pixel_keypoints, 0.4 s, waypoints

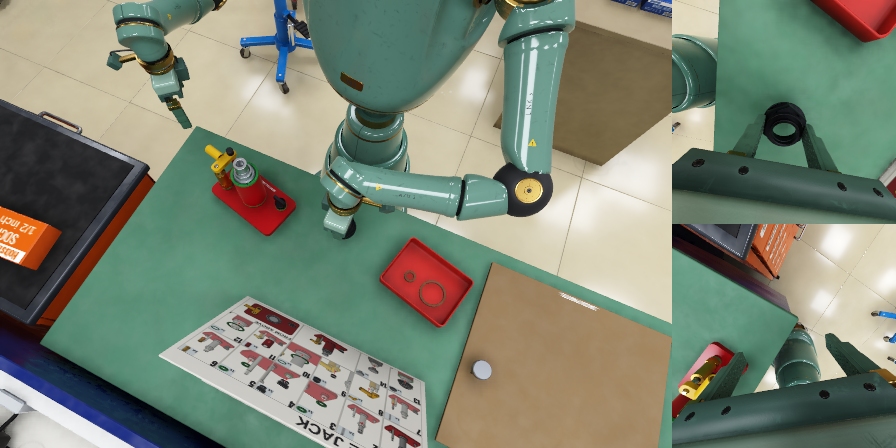R -360 -282 885, -1 37 93, -30 -89 35, 110. L 16 0 867, -1 37 93, -39 86 -34, 51. Base. Camera 853, 1 -37 -93

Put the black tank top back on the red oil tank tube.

L498444441499501449497462449
